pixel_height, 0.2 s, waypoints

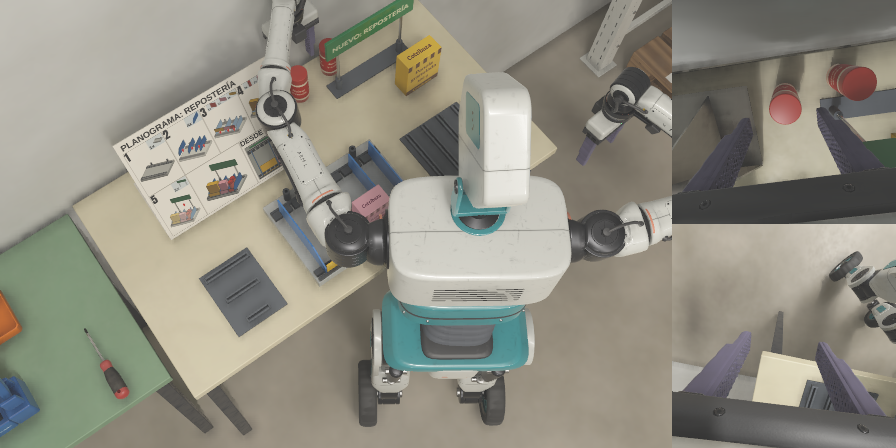R 554 1660 892, 0 100 0, -77 0 -64, 80. L -148 1684 1165, 0 100 0, 81 0 58, 80. Base. Camera 1852, -3 92 39, 100 3 0

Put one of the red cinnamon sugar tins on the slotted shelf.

R595147191 L296060154 B500500500
